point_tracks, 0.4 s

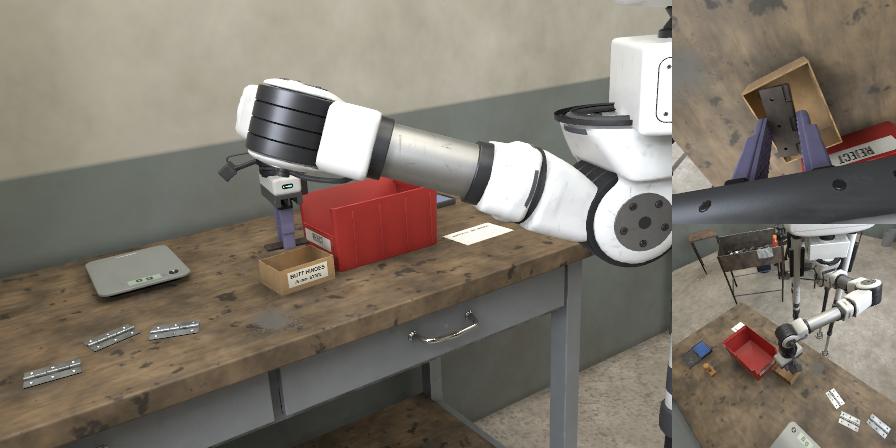R -87 27 1053, 9 95 29, -33 -25 91, 26. Camera 413, -9 -95 -29
0: (277.2, 171.4, 1.018)
1: (288.8, 241.7, 1.032)
2: (282.3, 234.7, 1.074)

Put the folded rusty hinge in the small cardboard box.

0: (284.1, 176.2, 1.033)
1: (297.6, 244.6, 1.051)
2: (286.7, 238.9, 1.087)
